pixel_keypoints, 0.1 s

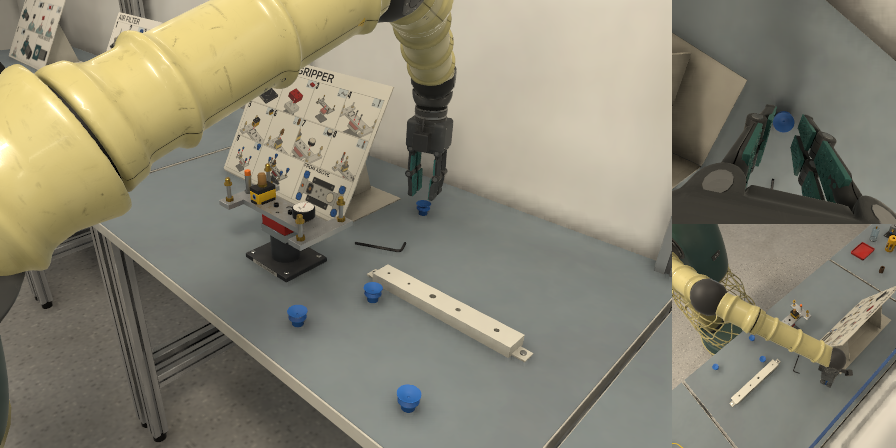R 188 -80 1194, 1 87 48, 87 24 -44, 32. Camera 576, -1 -87 -48

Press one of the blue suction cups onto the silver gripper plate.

R592363502571439505604450497
